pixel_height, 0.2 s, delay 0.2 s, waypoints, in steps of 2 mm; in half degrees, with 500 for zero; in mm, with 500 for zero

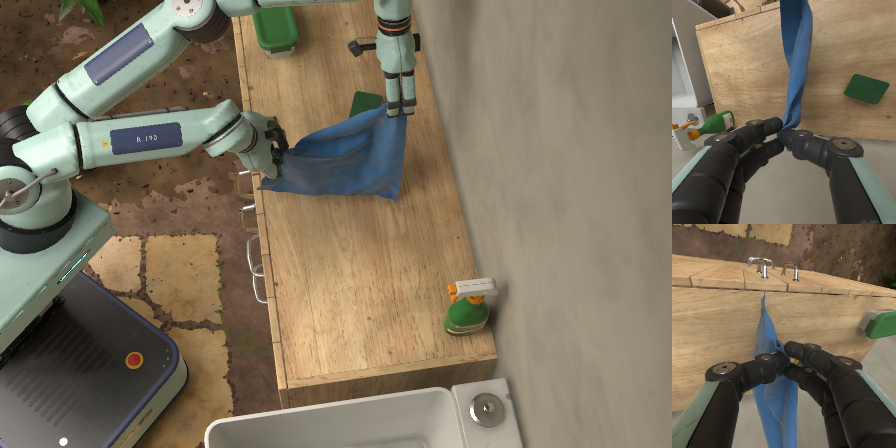R -105 1500 903, 28 89 37, -20 -32 93, 0, tips 0 -6 173, 15 9 176, -15 8 176. L 134 1398 951, 9 95 -28, -13 29 95, 0, tips 0 6 172, 15 -10 176, -15 -10 176. Camera 2509, 1 90 44, 100 -1 0

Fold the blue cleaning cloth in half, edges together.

R273137511502499501500t500520489i500481491m500483492 L395089566495500499500t500482490i500518492m500519491
